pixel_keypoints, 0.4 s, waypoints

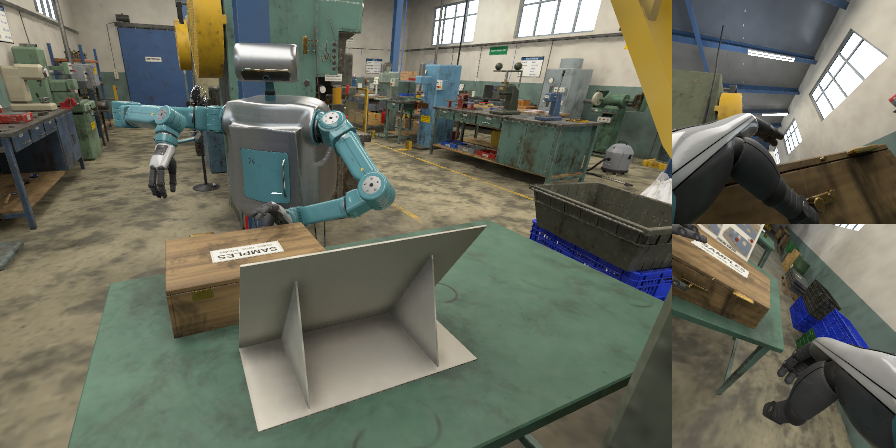R -510 -101 1095, -2 92 38, -11 38 -92, 41, tips 15 19 125, 21 74 125, 4 74 125. L -216 16 964, -48 57 -67, -19 67 72, 96, tips 15 13 122, 21 -106 124, 4 -106 125. Base. Camera 502, 2 -92 -38

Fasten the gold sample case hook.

R325390500t500500500i500500500m500500499 L445466495417523495418480494t501499500i500500500m500500500 B500500500
